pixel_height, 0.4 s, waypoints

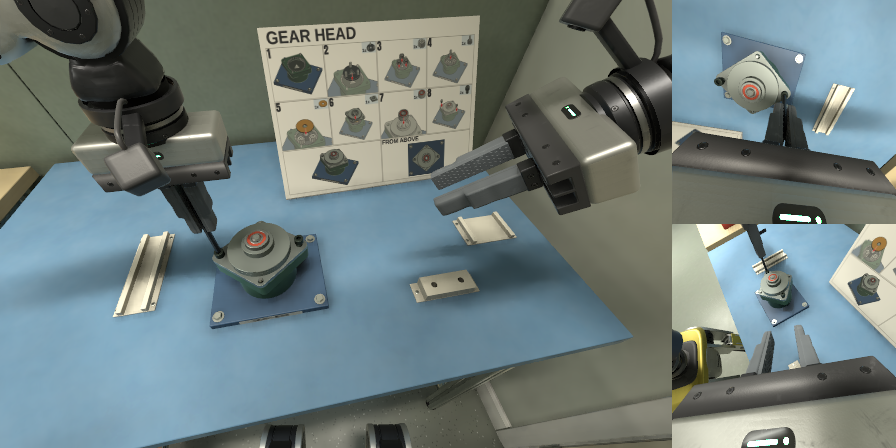R 115 186 211, -76 64 11, 15 0 99, 30. L -160 240 218, 0 100 0, -98 0 -18, 5. Base. Camera 390, 0 75 66, 100 0 0

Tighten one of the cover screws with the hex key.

R446187206500500500500 L200219150500400500495 B500500500
